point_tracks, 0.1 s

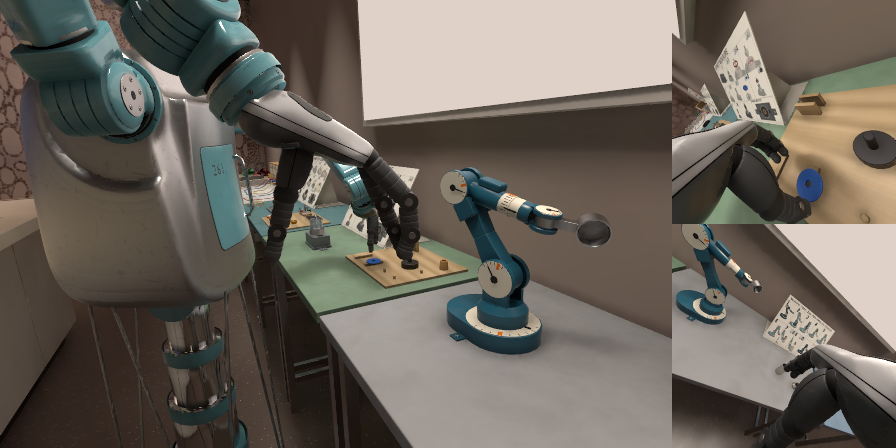R 0 19 355, 7 97 23, 100 -7 -3, 96, tips 15 -12 123, 21 106 124, 4 106 125. L 110 62 1189, 7 97 23, -19 24 -95, 63, tips 15 -8 124, 21 -86 125, 4 -86 126. Base. Camera 1264, -7 -97 -23
0: (325.3, 106.6, 0.328)
1: (271.8, 248.6, 0.357)
2: (399.8, 240.4, 0.353)
3: (0.015, -0.012, 0.123)
4: (0.021, 0.106, 0.124)
5: (0.004, 0.106, 0.125)
10: (369.4, 204.4, 1.161)
11: (370.0, 247.5, 1.149)
12: (372.9, 239.4, 1.228)
13: (0.015, -0.008, 0.124)
14: (0.021, -0.086, 0.125)
15: (0.004, -0.086, 0.126)
base: (0.000, 0.000, 0.000)

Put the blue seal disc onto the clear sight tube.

0: (325.4, 106.7, 0.328)
1: (271.9, 248.6, 0.357)
2: (399.9, 240.4, 0.354)
10: (369.5, 205.1, 1.161)
11: (370.0, 248.2, 1.150)
12: (373.0, 240.1, 1.229)
14: (0.021, -0.087, 0.125)
